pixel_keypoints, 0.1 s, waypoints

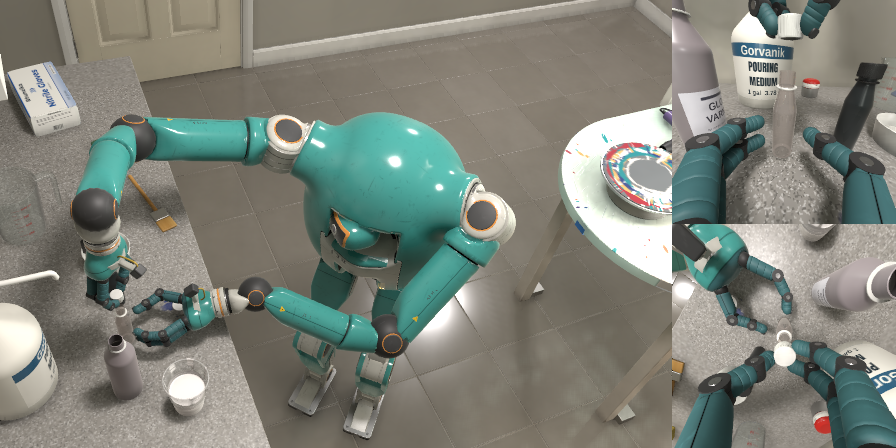R -418 130 1276, -10 65 75, -40 66 -63, 13, tips 0 -17 145, 12 16 147, -12 11 146. L -392 197 1363, -97 22 -12, -25 -75 61, 42, tips 0 30 145, 12 -29 147, -12 -29 146. Camera 1246, 10 -66 -75

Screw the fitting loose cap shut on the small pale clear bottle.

R269542500283594497276606504t500510497i500490497m500494498 L360623500300630496302660502t500495499i500504499m500504499
